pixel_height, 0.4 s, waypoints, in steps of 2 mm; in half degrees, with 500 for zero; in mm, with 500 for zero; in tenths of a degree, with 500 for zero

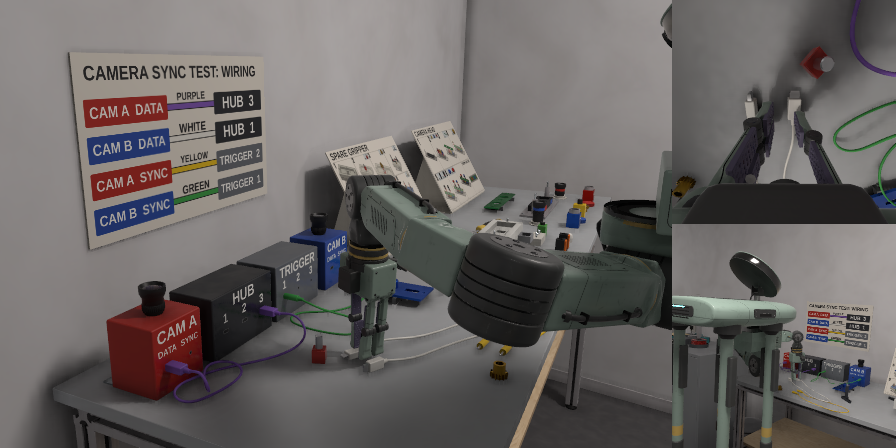R 46 439 935, -3 100 5, -58 -6 81, 26. Base. Camera 1330, 0 25 97, 100 0 0

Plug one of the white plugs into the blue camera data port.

R358340443502500501500
